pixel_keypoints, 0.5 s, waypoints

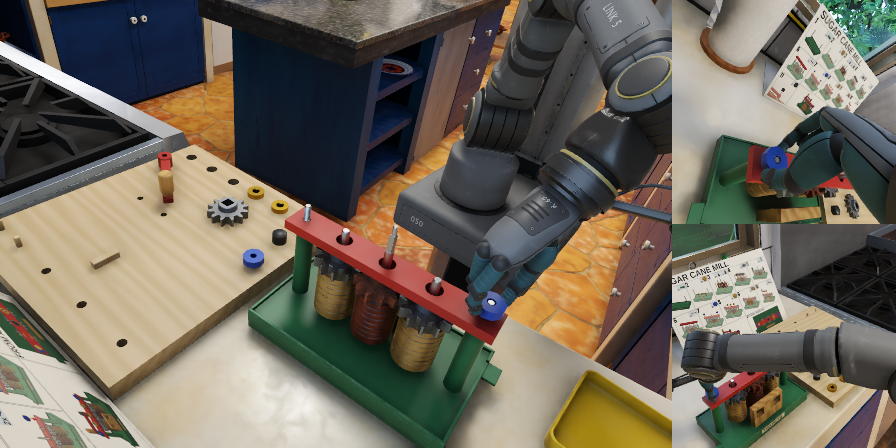R 148 74 434, -12 78 62, -91 16 -38, 14, tips 13 20 105, 13 57 105, 5 37 53. Base. Camera 471, 11 -79 -61

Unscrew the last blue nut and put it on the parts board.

R704458499655601501653622496t501510497i502488497m500500500 B500500500
